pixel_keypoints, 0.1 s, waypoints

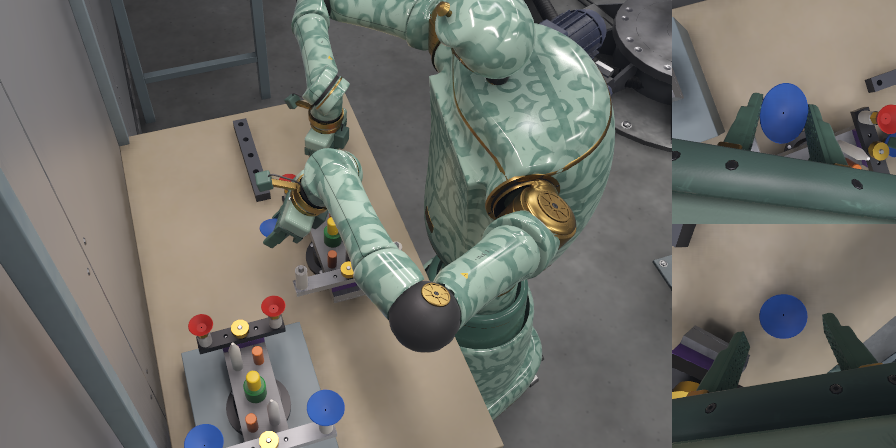R -21 -129 1527, -1 59 81, 39 -74 55, 76. L -107 10 1269, -50 41 76, 24 -78 58, 43. Base. Camera 1223, 1 -59 -80

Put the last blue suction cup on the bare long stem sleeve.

R489349500480431500498385500 L496501479468524480459564482 B500500500
